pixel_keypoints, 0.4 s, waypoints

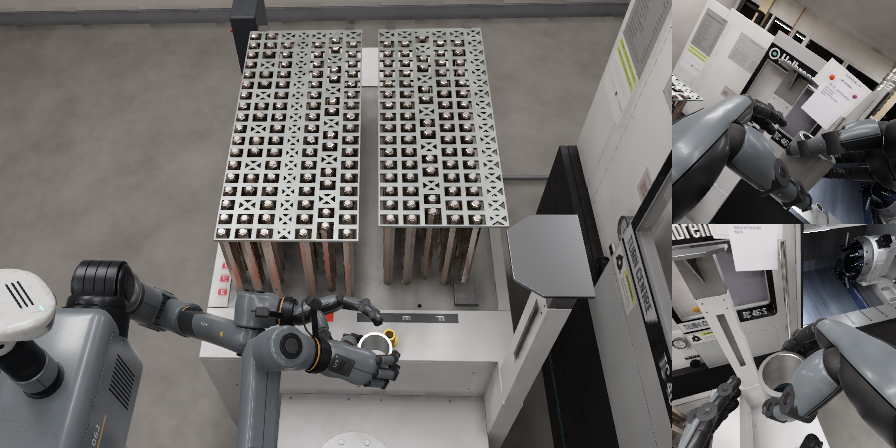R 75 240 1240, 39 -1 92, 83 44 -35, 59, tips 17 10 124, 27 84 125, 6 87 125, -16 81 121. L 42 222 1270, 70 66 -26, -71 68 -20, 90, tips 17 7 124, 28 -100 125, 6 -100 124, -17 -100 121. Camera 1944, -5 -58 -81

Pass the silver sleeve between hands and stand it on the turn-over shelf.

R515705499524673497552698501t502520498i499489499m500494499r500498500 L494626484516723484557659485t500500500i500500500m500500500r500500500
